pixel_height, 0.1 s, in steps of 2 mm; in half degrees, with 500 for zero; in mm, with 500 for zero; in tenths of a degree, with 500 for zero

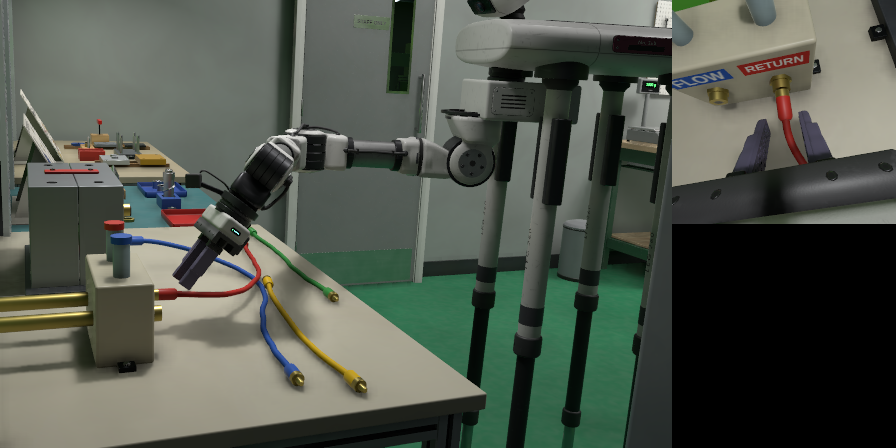R -225 344 1143, -55 79 -26, -43 0 90, 34. Base. Camera 1281, 1 21 98, 100 -6 0

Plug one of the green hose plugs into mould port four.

R208261478500476500500 B500500500
